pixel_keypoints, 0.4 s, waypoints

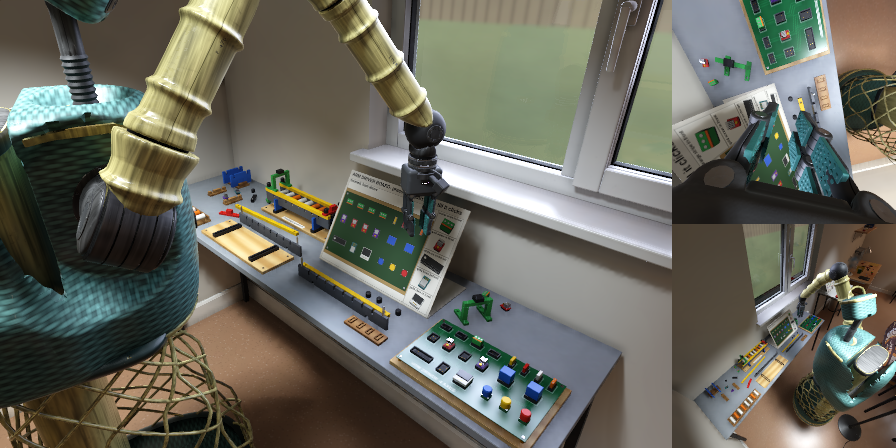R 193 1 1079, 1 88 47, -99 9 -15, 26. Base. Camera 1515, -1 -88 -47

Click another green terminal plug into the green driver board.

R582426502587495503568497503 B500500500
